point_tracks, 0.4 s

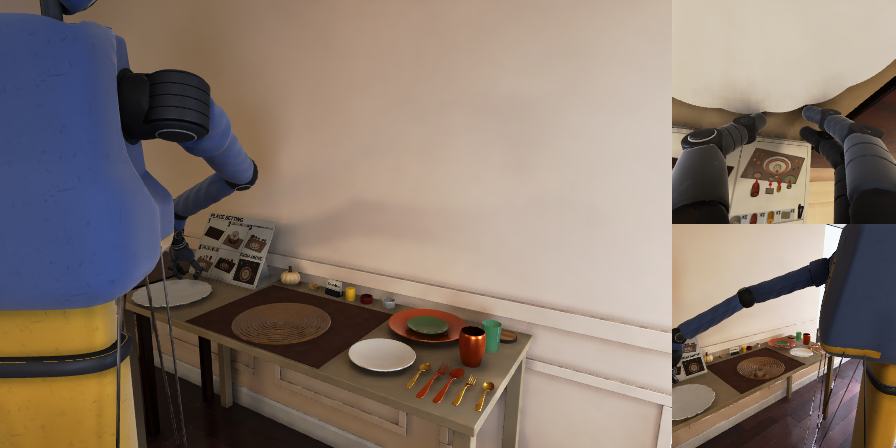R -644 224 2062, 1 76 65, -96 -17 21, 45, tips 0 -34 176, 15 33 178, -15 33 178. Base. Camera 676, 0 -98 -21
0: (181.3, 254.7, 1.984)
1: (194.2, 275.8, 2.055)
2: (180.9, 272.9, 2.069)
3: (0.000, -0.034, 0.176)
4: (0.015, 0.033, 0.178)
5: (-0.015, 0.033, 0.178)
base: (0.000, 0.000, 0.000)

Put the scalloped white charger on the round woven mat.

0: (174.9, 259.5, 1.917)
1: (188.5, 281.1, 1.988)
2: (174.6, 278.1, 2.002)
3: (0.000, -0.035, 0.176)
